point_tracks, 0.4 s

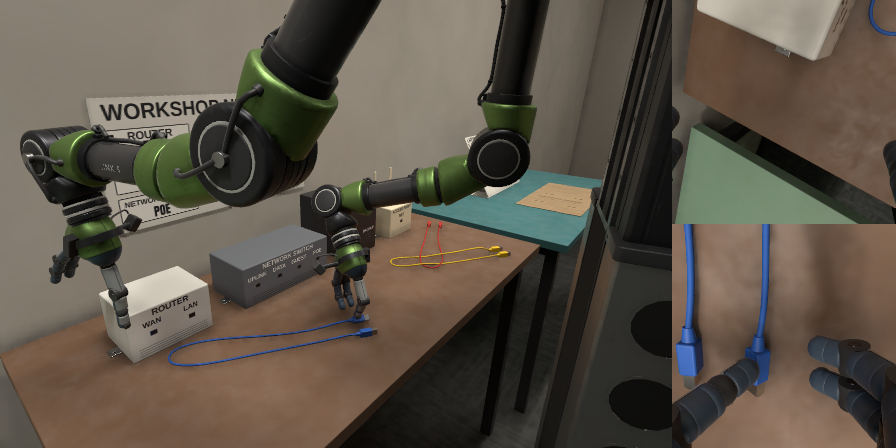R 35 185 893, 4 93 36, -46 -30 84, 31, tips 0 -25 145, 12 24 147, -12 24 147. L -400 117 656, -31 83 47, 84 47 -27, 126, tips 0 75 145, 12 -74 147, -12 -74 147. Base. Camera 514, 0 -94 -35
0: (349.2, 257.2, 0.850)
1: (356.7, 311.3, 0.872)
2: (345.3, 300.4, 0.915)
3: (0.000, -0.025, 0.145)
4: (0.012, 0.024, 0.147)
5: (-0.012, 0.024, 0.147)
10: (93.0, 235.0, 0.600)
11: (122.3, 318.2, 0.636)
12: (62.1, 272.3, 0.676)
13: (0.000, 0.075, 0.145)
14: (0.012, -0.074, 0.147)
15: (-0.012, -0.074, 0.147)
base: (0.000, 0.000, 0.000)

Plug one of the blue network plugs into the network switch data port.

0: (348.4, 257.1, 0.857)
1: (355.9, 310.8, 0.878)
2: (344.6, 300.1, 0.921)
4: (0.012, 0.023, 0.146)
5: (-0.012, 0.023, 0.146)
10: (93.2, 235.0, 0.600)
11: (122.4, 318.2, 0.636)
12: (62.2, 272.2, 0.676)
